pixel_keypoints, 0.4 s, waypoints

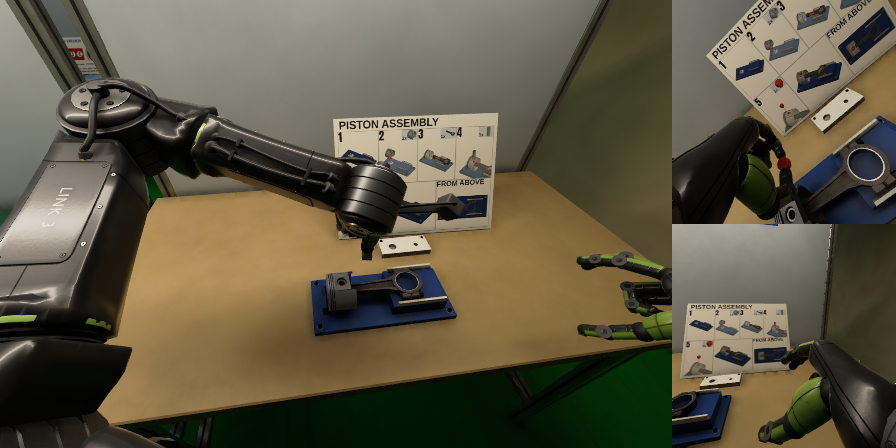R 368 103 386, -52 14 84, 35 -87 36, 86, tips 15 -4 125, 24 97 126, 6 97 126, -10 40 66, -21 39 59. L 54 43 504, 1 72 69, 0 69 -72, 5, tips 17 -32 106, 19 -60 108, 6 -44 64, -10 -42 57, -22 -42 52. Base. Head 18 41. Camera 499, 0 -75 -66

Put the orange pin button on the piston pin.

R880618502751662497751553503t500500500i500501500m500500500r500500500l500500500 L504502478504578484503565476t500497499i501506498m500499498r500500499l501500500 B500500500 E499500
